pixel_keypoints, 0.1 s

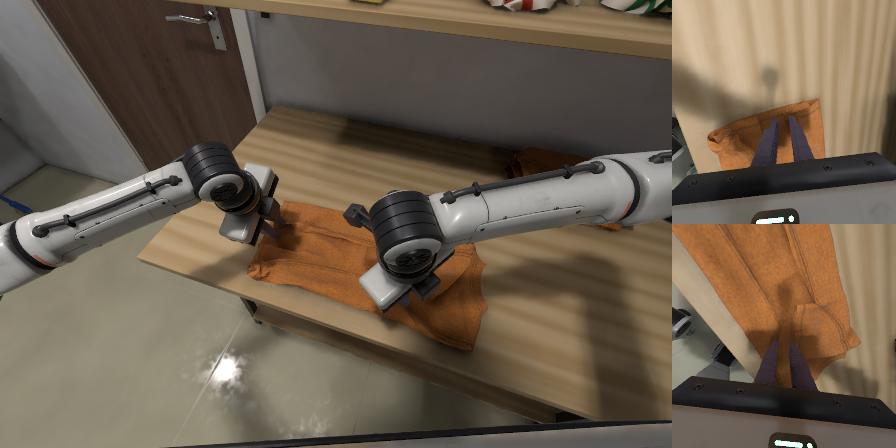R 131 122 509, 24 46 86, 78 -62 11, 20. L -128 8 616, 11 29 95, 27 -93 25, 20. Base. Head -3 52. Camera 1294, 0 -62 -78

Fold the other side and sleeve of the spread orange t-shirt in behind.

R574561469564611470583591472 L418474492441493493435519490 B500500500
